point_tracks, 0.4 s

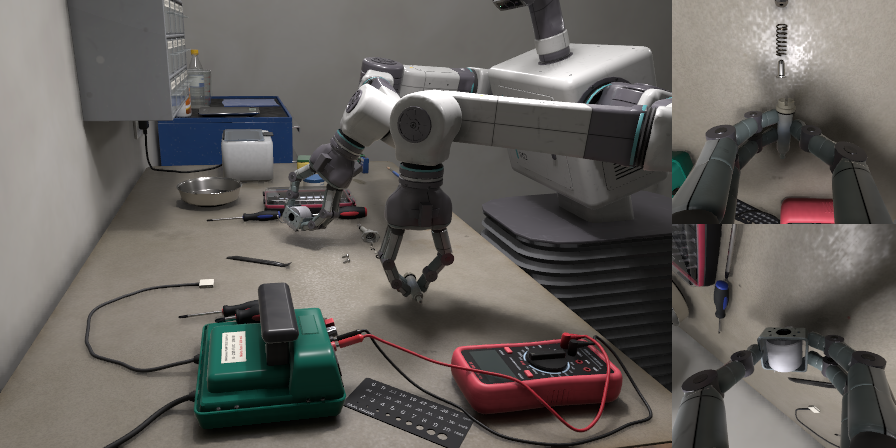R -68 -21 1032, -55 75 37, 62 66 -42, 45, tips 0 -31 145, 12 31 146, -12 31 147. L 113 85 788, -2 94 34, 99 -2 11, 9, tips 0 14 144, 12 -12 146, -12 -12 146. Camera 381, 2 -94 -33
0: (333.7, 162.1, 0.987)
1: (289.7, 200.9, 1.046)
2: (309.8, 223.0, 1.019)
3: (0.000, -0.031, 0.145)
4: (0.012, 0.031, 0.146)
5: (-0.012, 0.031, 0.147)
10: (417.9, 203.1, 0.746)
11: (421.6, 281.0, 0.789)
12: (402.4, 281.6, 0.786)
13: (0.000, 0.014, 0.144)
14: (0.012, -0.012, 0.146)
15: (-0.012, -0.012, 0.146)

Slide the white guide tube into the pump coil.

0: (336.1, 138.7, 0.990)
1: (299.9, 189.0, 1.037)
2: (315.5, 201.7, 1.008)
3: (0.000, -0.001, 0.134)
4: (0.012, 0.008, 0.140)
5: (-0.012, 0.006, 0.139)
10: (426.6, 174.4, 0.758)
11: (422.6, 248.3, 0.814)
12: (409.4, 246.6, 0.816)
13: (0.000, -0.012, 0.129)
14: (0.012, 0.009, 0.136)
15: (-0.012, 0.008, 0.136)
